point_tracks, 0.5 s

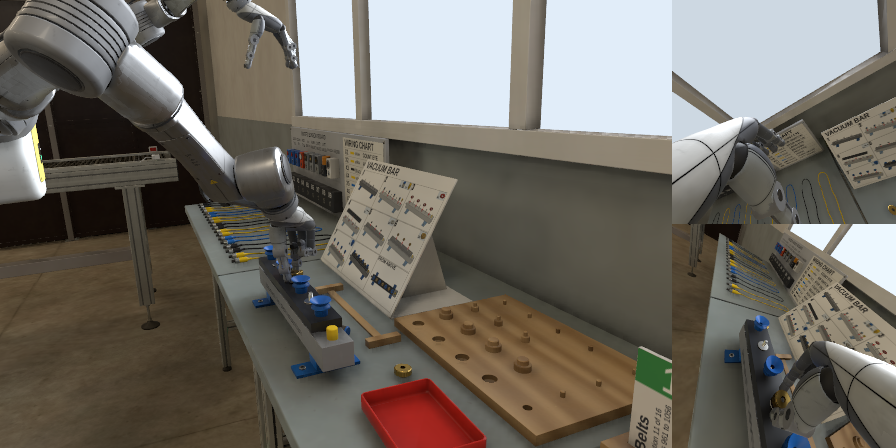R -84 91 968, 4 97 24, 34 -24 91, 12, tips 15 30 134, 17 69 135, 7 47 76, -11 44 68. L -163 -405 1278, 4 97 24, -84 17 -51, 104, tips 9 10 133, 25 -112 135, 6 -113 135, -11 -113 131. Camera 415, -5 -97 -24
0: (286.8, 209.3, 0.940)
1: (287.4, 273.5, 0.954)
2: (294.5, 268.0, 0.983)
3: (0.015, 0.030, 0.134)
4: (0.017, 0.069, 0.135)
5: (0.007, 0.047, 0.076)
6: (-0.011, 0.044, 0.068)
10: (266.6, 10.9, 1.249)
11: (247.4, 62.1, 1.246)
12: (292.0, 61.9, 1.309)
13: (0.009, 0.010, 0.133)
14: (0.025, -0.112, 0.135)
15: (0.006, -0.113, 0.135)
16: (-0.011, -0.113, 0.131)

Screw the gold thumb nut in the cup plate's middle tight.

0: (287.3, 209.4, 0.940)
1: (286.7, 271.9, 0.964)
2: (295.7, 269.5, 0.975)
3: (0.016, 0.040, 0.132)
4: (0.018, 0.060, 0.133)
5: (0.007, 0.047, 0.070)
6: (-0.011, 0.045, 0.063)
10: (266.5, 10.9, 1.249)
11: (247.4, 62.1, 1.246)
12: (291.9, 61.8, 1.310)
